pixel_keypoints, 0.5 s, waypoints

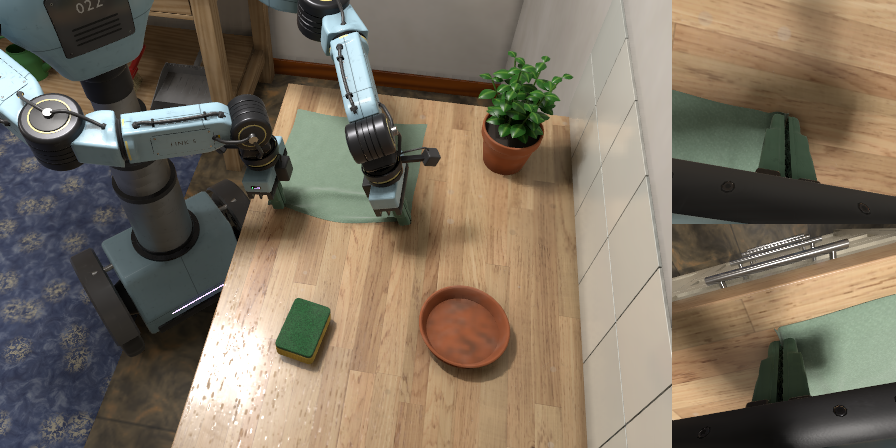R -110 -44 1205, 16 60 79, 19 -80 57, 2. L 127 -13 1181, 34 61 72, -18 79 -58, 2. Camera 1877, 0 -58 -81

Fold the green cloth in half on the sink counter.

R425367484442436488444426485 L552387485569459488570449485
